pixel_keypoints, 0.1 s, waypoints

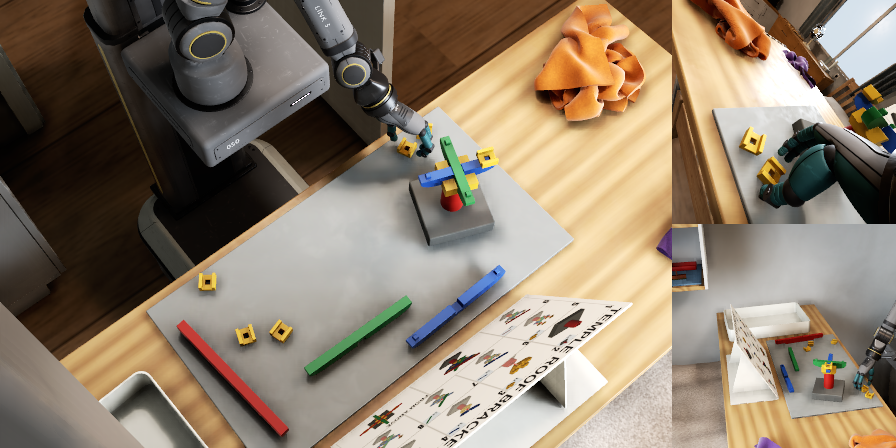R 131 -149 1629, 3 45 89, 89 39 -22, 42, tips 13 12 105, 18 67 106, 3 67 105. Camera 2268, -3 -45 -89

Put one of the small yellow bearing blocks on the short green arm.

R574325506554370506587391505t500499500i500501500m500500501
